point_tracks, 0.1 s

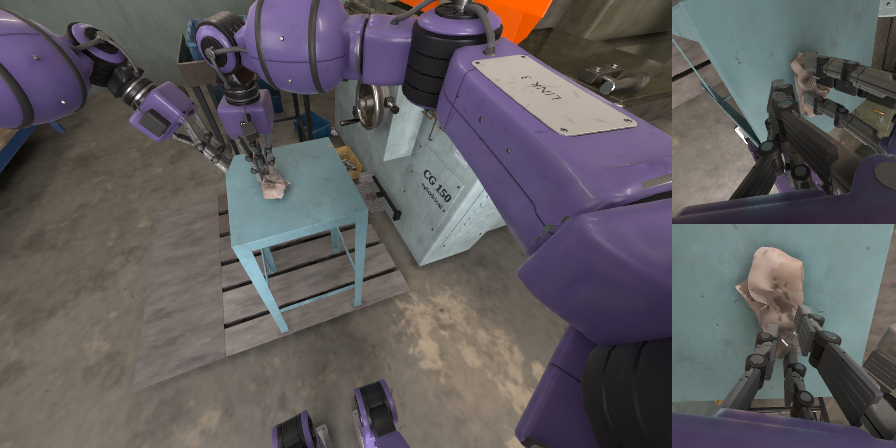R -177 -146 563, 0 59 81, -100 6 -4, 13. L -265 -151 531, 58 53 62, 80 -50 -32, 0. Camera 1201, 0 -58 -81
0: (249.7, 118.9, 0.466)
1: (271.2, 164.6, 0.564)
2: (257.7, 165.2, 0.563)
10: (171.0, 117.6, 0.457)
11: (225.9, 156.8, 0.528)
12: (220.5, 161.8, 0.534)

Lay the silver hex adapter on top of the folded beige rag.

0: (250.9, 122.5, 0.473)
1: (270.7, 167.1, 0.570)
2: (259.6, 167.6, 0.569)
10: (171.0, 117.7, 0.457)
11: (226.0, 156.8, 0.528)
12: (220.5, 161.8, 0.534)
